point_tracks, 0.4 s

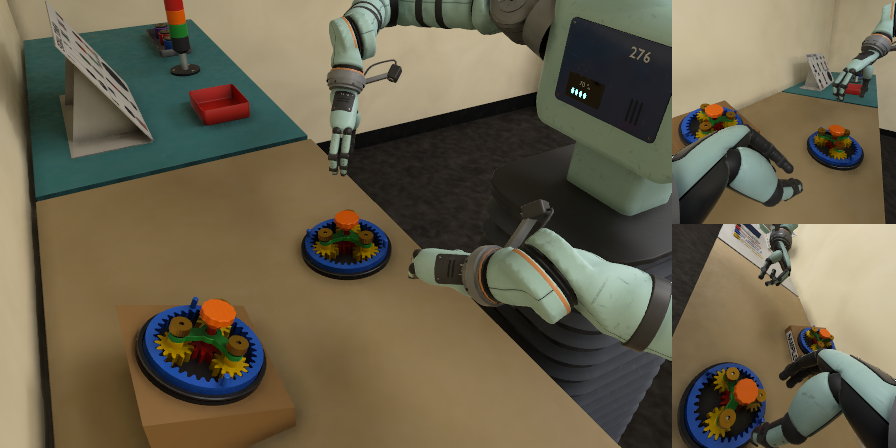R 16 -113 909, 0 80 59, -24 58 -78, 59, tips 13 3 105, 18 74 106, 3 74 106. L 130 60 694, 11 18 98, 99 10 -13, 3, tips 12 -28 104, 13 -51 105, 5 -37 62. Base. Camera 620, 0 -80 -60
0: (345.1, 92.1, 0.838)
1: (349.2, 147.5, 0.939)
2: (338.8, 169.2, 0.878)
3: (0.013, 0.003, 0.105)
4: (0.018, 0.074, 0.106)
5: (0.003, 0.074, 0.106)
10: (440.9, 257.7, 0.576)
11: (442.1, 269.5, 0.692)
12: (424.6, 267.6, 0.695)
13: (0.012, -0.028, 0.104)
14: (0.013, -0.051, 0.105)
15: (0.005, -0.037, 0.062)
base: (0.000, 0.000, 0.000)

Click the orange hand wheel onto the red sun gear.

0: (337.8, 56.9, 0.838)
1: (343.2, 116.0, 0.940)
2: (332.3, 135.7, 0.878)
4: (0.018, 0.075, 0.106)
5: (0.003, 0.075, 0.106)
10: (440.9, 257.6, 0.576)
11: (442.2, 269.5, 0.692)
12: (424.3, 267.5, 0.695)
15: (0.006, -0.037, 0.062)
